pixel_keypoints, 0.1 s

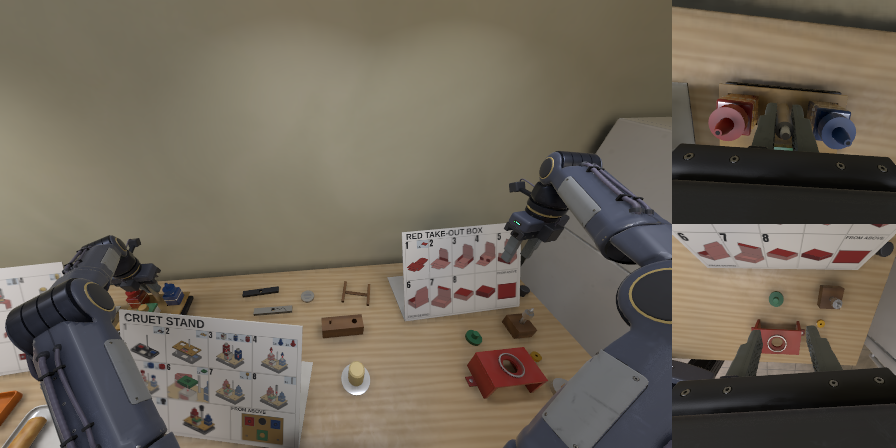R 450 76 598, 0 81 59, 97 -14 19, 48. L -606 214 795, -3 63 77, 99 -7 9, 15. Base. Camera 744, 0 -80 -60

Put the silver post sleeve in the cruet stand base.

R703484499667547500690541500 L296570503321596501315596503 B500500500
